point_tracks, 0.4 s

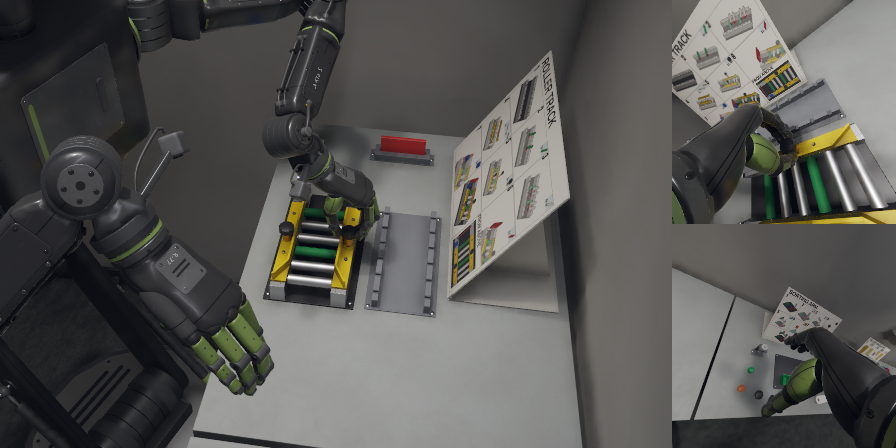R -126 123 759, -1 72 70, 88 33 -33, 96, tips 15 -12 123, 21 106 124, 4 106 125, -13 107 122, -28 104 102. L 24 10 1290, -3 71 70, -100 0 -4, 21, tips 16 -27 125, 24 -63 126, 6 -63 125, -10 -42 57, -22 -42 52. Base. Camera 991, 1 -72 -70
0: (200.2, 263.7, 0.675)
1: (168.2, 321.3, 0.778)
2: (261.4, 364.5, 0.740)
3: (0.015, -0.012, 0.123)
4: (0.021, 0.106, 0.124)
5: (0.004, 0.106, 0.125)
6: (-0.013, 0.107, 0.122)
7: (-0.028, 0.104, 0.102)
10: (351.8, 177.3, 1.206)
11: (337.3, 228.8, 1.290)
12: (360.4, 228.8, 1.291)
13: (0.016, -0.027, 0.125)
14: (0.024, -0.063, 0.126)
15: (0.006, -0.063, 0.125)
16: (-0.010, -0.042, 0.057)
17: (-0.022, -0.042, 0.052)
base: (0.000, 0.000, 0.000)

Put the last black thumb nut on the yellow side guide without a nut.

0: (199.8, 263.3, 0.675)
1: (168.0, 321.0, 0.778)
2: (261.2, 364.1, 0.740)
10: (351.4, 178.6, 1.209)
11: (341.2, 230.0, 1.293)
12: (356.0, 230.0, 1.294)
13: (0.017, -0.036, 0.122)
14: (0.023, -0.057, 0.125)
15: (0.006, -0.059, 0.123)
16: (-0.011, -0.042, 0.057)
